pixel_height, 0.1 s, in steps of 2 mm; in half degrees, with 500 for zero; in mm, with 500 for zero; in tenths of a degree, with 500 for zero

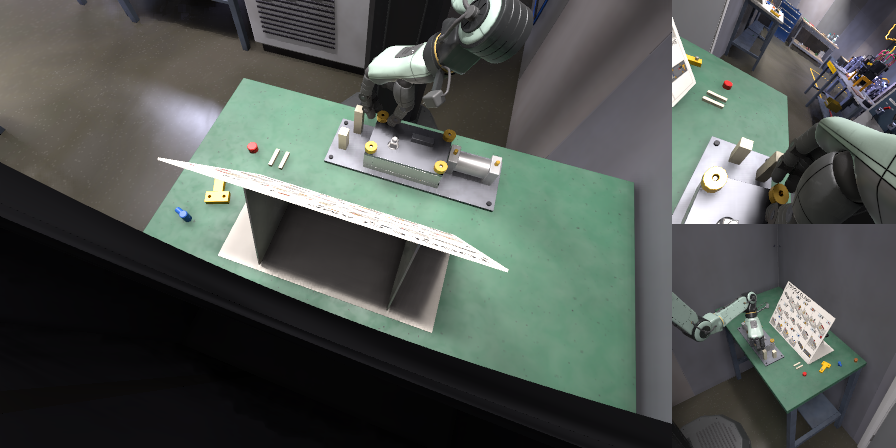R 91 506 469, -2 100 1, -77 -3 63, 24, tips 19 35 149, 31 77 150, 8 77 149, -14 48 78. Base. Camera 1405, -1 92 40, 100 1 0

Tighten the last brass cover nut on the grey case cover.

R383112450500495500500t500500500i499500500m500501500r500500500
